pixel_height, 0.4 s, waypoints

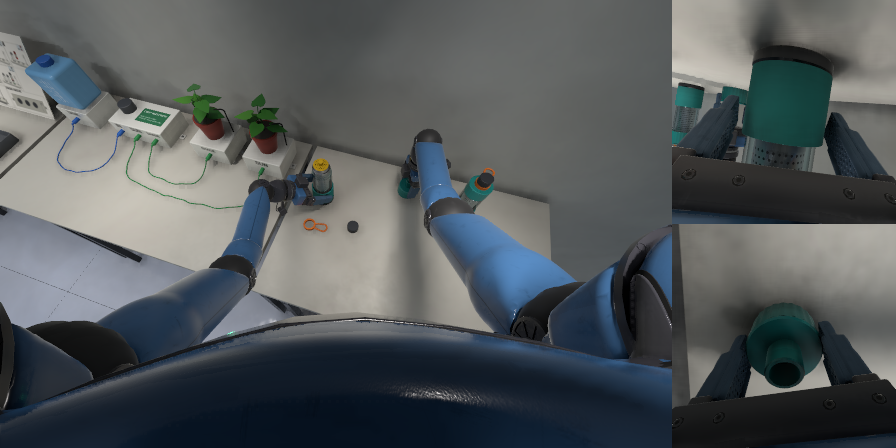R 265 819 561, 0 100 0, 11 0 -99, 68. L -50 792 534, 78 50 39, -45 0 89, 88. Base. Camera 850, 0 90 45, 100 0 0

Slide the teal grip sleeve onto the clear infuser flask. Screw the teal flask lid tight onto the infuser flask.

R408185031500500500490 L321181093515500468500 B500500500
